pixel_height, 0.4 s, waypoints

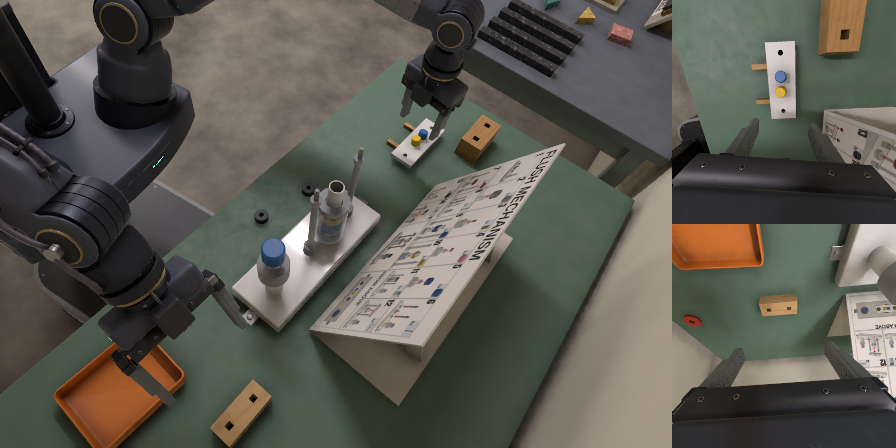R -104 574 140, 44 83 -35, 62 0 78, 110. L 240 637 627, 1 100 0, 69 0 -72, 68. Base. Camera 758, 9 86 51, 99 -11 0

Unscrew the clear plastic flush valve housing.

R201354184 L396123205500540501500 B500500500
